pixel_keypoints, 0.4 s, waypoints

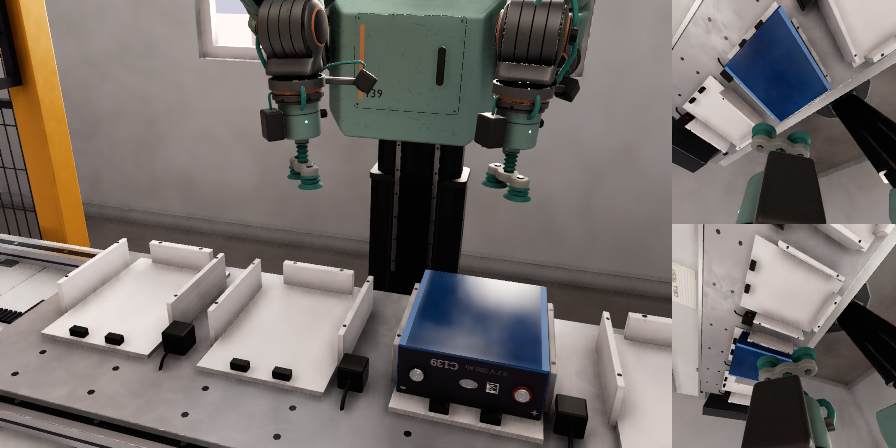R -40 -56 759, 6 93 37, -35 -33 87, 40. L 213 -42 729, -4 91 40, -33 -39 86, 40. Camera 489, 0 -91 -40

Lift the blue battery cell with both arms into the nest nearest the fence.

R548419478553570469550541477 L710419547687533546697565545
